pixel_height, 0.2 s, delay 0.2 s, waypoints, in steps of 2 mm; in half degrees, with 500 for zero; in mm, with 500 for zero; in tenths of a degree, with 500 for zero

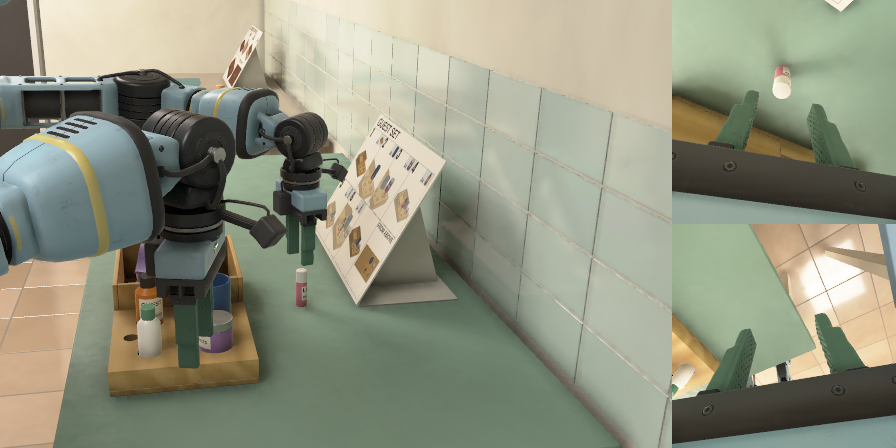R -138 385 731, 1 100 0, -5 0 -100, 59. L -51 488 1258, 0 100 0, 46 0 -89, 49. Base. Camera 1391, 1 33 95, 100 -2 0

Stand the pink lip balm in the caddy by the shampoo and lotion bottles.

R195339503500500500500 L300259444 B501500500
